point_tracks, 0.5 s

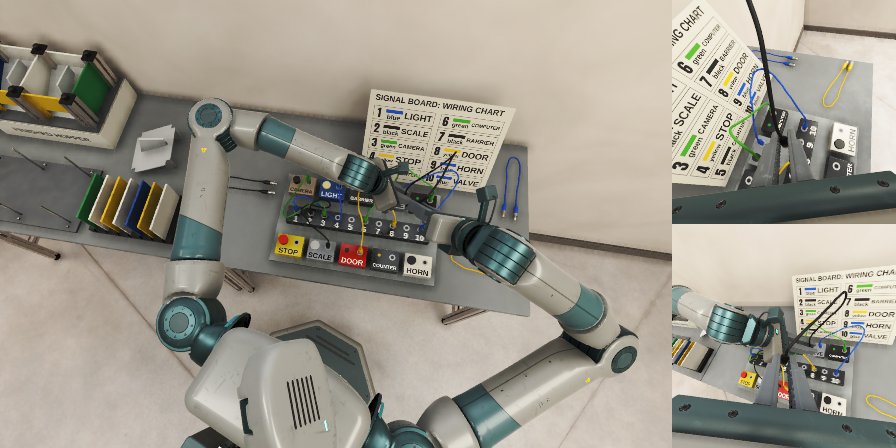R 177 -36 813, -33 -33 88, 92 12 38, 12. L 191 -75 1037, 56 15 82, 25 91 -34, 13. Base. Camera 1157, 0 -35 -94
0: (449.5, 225.1, 0.707)
1: (410.2, 205.4, 0.807)
2: (422.7, 207.5, 0.819)
10: (384.2, 186.1, 0.939)
11: (405.7, 201.2, 1.031)
12: (402.0, 190.8, 1.042)
base: (0.000, 0.000, 0.000)

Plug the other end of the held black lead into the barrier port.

0: (422.4, 235.1, 0.809)
1: (398.9, 222.3, 0.922)
2: (406.6, 220.7, 0.925)
10: (380.3, 184.6, 0.943)
11: (401.3, 197.7, 1.038)
12: (399.1, 191.3, 1.045)
